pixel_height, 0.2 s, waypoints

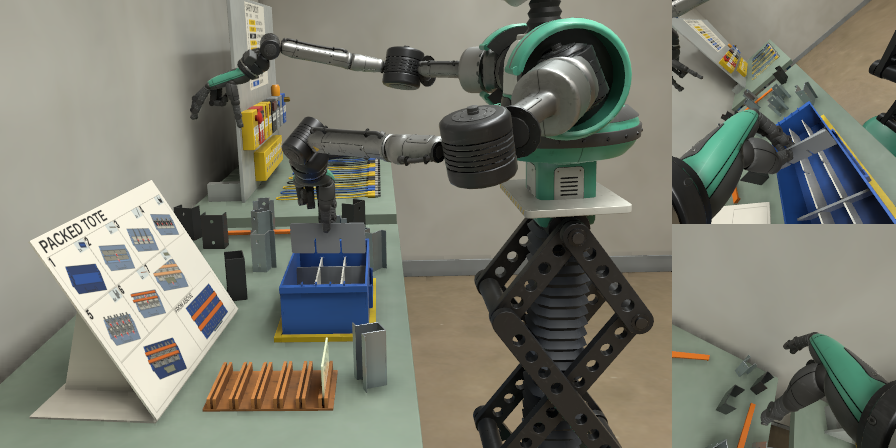R -302 175 1763, -20 98 3, -97 -21 14, 96, tips 15 -12 123, 23 106 124, 6 106 125, -10 40 66, -21 39 59. L -31 334 1293, 3 99 14, -6 15 -99, 0, tips 15 -41 124, 25 -51 126, 6 -53 125, -11 -42 56, -22 -42 51. Base. Camera 507, -1 25 97, 100 4 0

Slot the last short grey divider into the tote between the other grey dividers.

R216118331t500500500i499500500m500500500r500500500l500500501 L326223173500500500500t506462478i492522488m499517490r500500500l500500500
